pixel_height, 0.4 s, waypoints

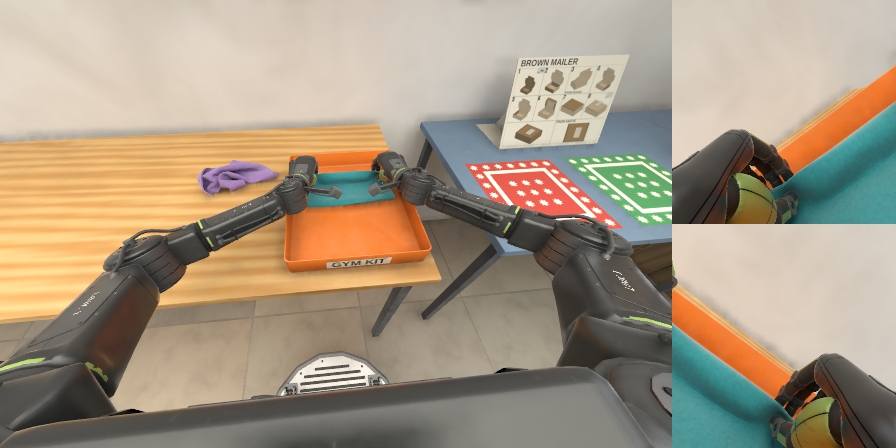R 133 477 582, -17 83 53, -18 -56 81, 6, tips 17 40 122, 21 61 126, 4 60 125, -12 55 122, -27 56 109. L -73 477 566, 7 82 56, -3 56 -83, 9, tips 16 -39 122, 21 -63 125, 4 -63 125, -12 -59 122, -28 -60 109. Base. Head -5 52. Camera 526, 0 79 61, 100 0 0

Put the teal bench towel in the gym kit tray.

R375175039498500499494t500514494i500488496m500496499r500500500l500500500 L313179039498500500492t500488495i499510497m500504499r500500499l500500500 B500500500
